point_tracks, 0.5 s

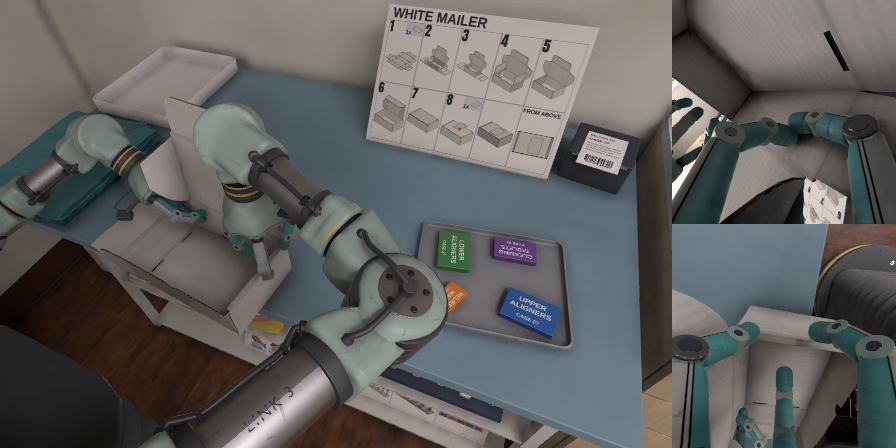R -115 50 685, 5 66 75, -76 52 -40, 51, tips 0 -33 147, 29 17 147, -28 17 146. L -261 -13 817, 75 62 23, -42 19 89, 8, tips 0 12 139, -5 2 132, -18 5 145. Base. Camera 1511, -6 -65 -76
0: (250.1, 202.4, 0.596)
1: (282.7, 241.8, 0.700)
2: (247.1, 265.3, 0.671)
3: (0.000, -0.033, 0.147)
4: (0.029, 0.017, 0.147)
5: (-0.028, 0.017, 0.146)
10: (149.5, 177.2, 0.789)
11: (201.0, 217.9, 0.829)
12: (203.0, 215.0, 0.805)
13: (0.000, 0.012, 0.139)
14: (-0.005, 0.002, 0.132)
15: (-0.018, 0.005, 0.145)
base: (0.000, 0.000, 0.000)

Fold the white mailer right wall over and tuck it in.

0: (232.0, 210.1, 0.673)
1: (265.5, 242.5, 0.780)
2: (229.7, 266.6, 0.748)
3: (0.000, -0.038, 0.147)
4: (0.031, 0.018, 0.147)
5: (-0.031, 0.018, 0.147)
10: (149.8, 177.6, 0.791)
11: (200.9, 218.6, 0.831)
12: (203.0, 215.7, 0.805)
13: (0.000, 0.011, 0.138)
14: (-0.007, 0.004, 0.132)
15: (0.017, 0.009, 0.123)
